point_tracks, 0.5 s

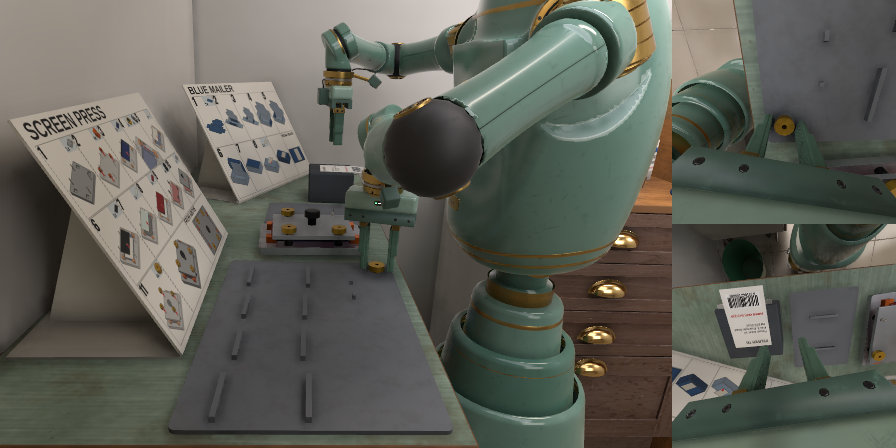R -1 -202 1173, -5 95 31, 19 31 -93, 40. L 68 62 822, -5 95 31, -98 -11 19, 33. Base. Camera 334, 5 -95 -31
0: (337.1, 84.5, 1.135)
1: (332.4, 135.4, 1.200)
2: (337.1, 139.3, 1.145)
10: (381.8, 190.3, 0.784)
11: (360.5, 258.9, 0.827)
12: (392.4, 262.8, 0.817)
base: (0.000, 0.000, 0.000)

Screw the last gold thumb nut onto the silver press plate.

0: (337.1, 84.5, 1.135)
1: (332.4, 135.4, 1.201)
2: (337.1, 139.3, 1.145)
10: (382.2, 190.3, 0.784)
11: (363.4, 259.2, 0.826)
12: (389.9, 262.5, 0.817)
